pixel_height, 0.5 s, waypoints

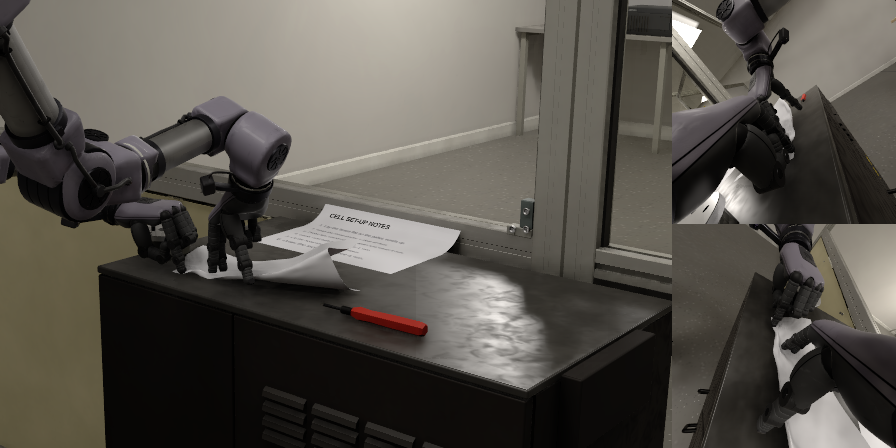R -151 494 1625, 8 99 -8, -48 11 87, 96, tips 15 -12 123, 26 102 126, 5 107 125, -11 40 66, -27 38 60. L -236 504 1681, 51 82 -26, -73 58 37, 0, tips 21 -44 80, 21 -49 125, 5 -43 74, -11 -40 66, -27 -38 60. Base. Camera 515, 0 25 97, 100 -1 0

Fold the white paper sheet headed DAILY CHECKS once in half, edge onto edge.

R233259038503494501500i500504498m500499500r500500500l500500500 L180265010t500500500i500499500m500500500r500500500l500500500 B500500500
